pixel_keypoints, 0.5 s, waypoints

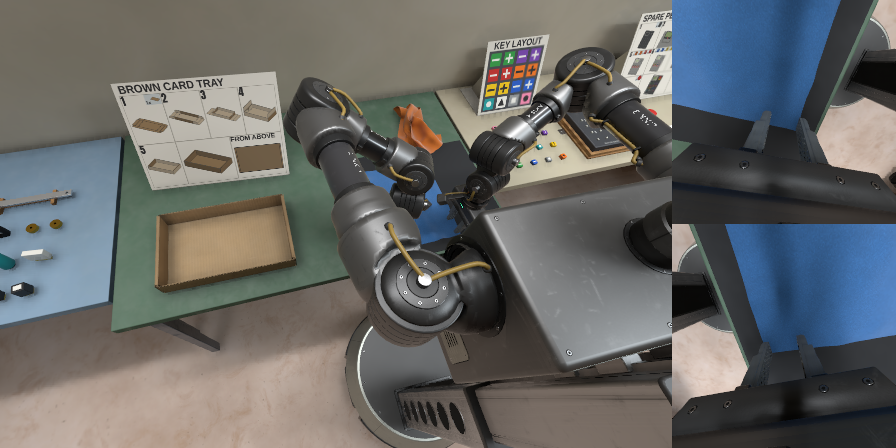R 350 -3 929, -4 48 87, -29 -84 45, 36. L 147 49 891, -4 48 87, 28 85 -46, 36. Base. Camera 1606, 4 -48 -88

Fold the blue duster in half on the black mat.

R633471510 L558498512 B500500500
